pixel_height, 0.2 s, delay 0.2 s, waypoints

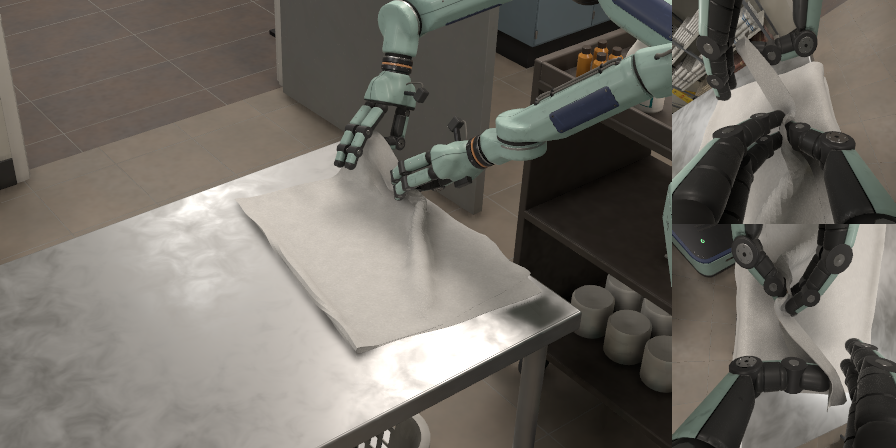R 83 1140 1857, -17 86 -49, -73 -44 -52, 35, tips 0 33 129, 15 91 178, -15 91 178. L 126 1148 1787, -69 62 37, 71 48 51, 0, tips 0 6 177, 15 -7 179, -15 -5 179. Camera 1191, 0 57 82, 100 0 0

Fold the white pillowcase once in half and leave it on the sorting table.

R378161068482491493501t500500499i500500500m500499500 L400186042500500499500t500476486i500520489m500520490
